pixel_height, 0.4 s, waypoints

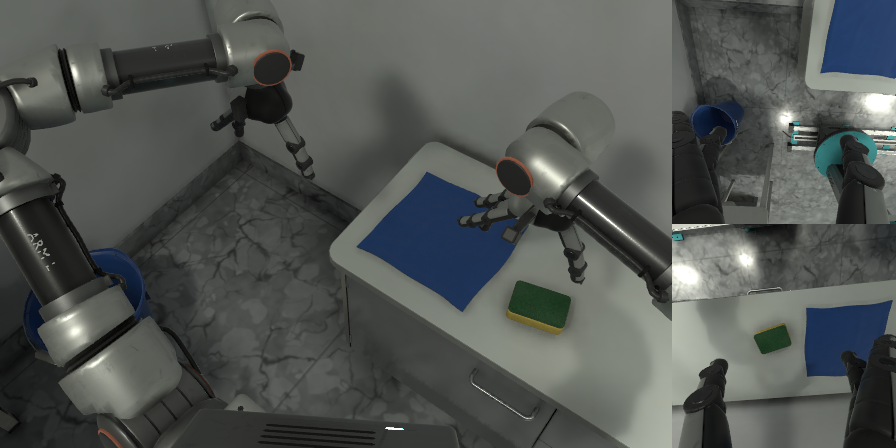R 245 753 515, 0 100 0, -77 0 63, 126, tips 0 -76 145, 23 100 132, 0 74 147, -23 100 132. L -137 707 687, 0 100 0, 78 0 -63, 126, tips 0 76 145, 23 -102 130, 0 -74 147, -23 -102 130. Base. Camera 973, -4 80 60, 100 5 0

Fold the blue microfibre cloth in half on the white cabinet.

R529246220500500500500t500500500i500504496r500504496 L270148267500500500500t500500500i500499499r500499499 B498608499
